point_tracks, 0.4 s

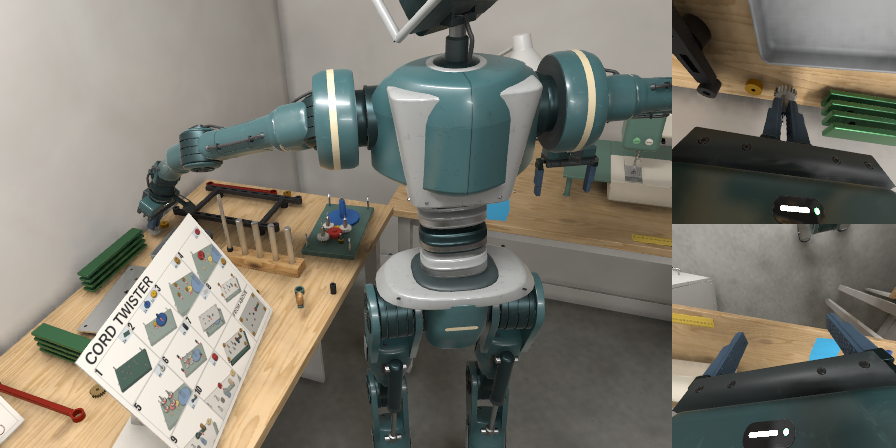R 558 -88 1369, 7 83 55, -100 8 2, 110. L -517 -1 1572, -38 62 69, -47 51 -72, 9. Base. Camera 869, -7 -83 -55
0: (568.8, 143.2, 1.303)
1: (587.5, 185.4, 1.368)
2: (534.7, 189.5, 1.370)
10: (159.5, 194.8, 1.489)
11: (149.1, 225.1, 1.562)
12: (156.3, 219.9, 1.582)
base: (0.000, 0.000, 0.000)

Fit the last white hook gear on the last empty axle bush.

0: (569.0, 143.1, 1.303)
1: (587.6, 185.3, 1.368)
2: (534.8, 189.4, 1.370)
10: (156.9, 175.5, 1.459)
11: (146.6, 207.2, 1.532)
12: (153.6, 202.3, 1.552)
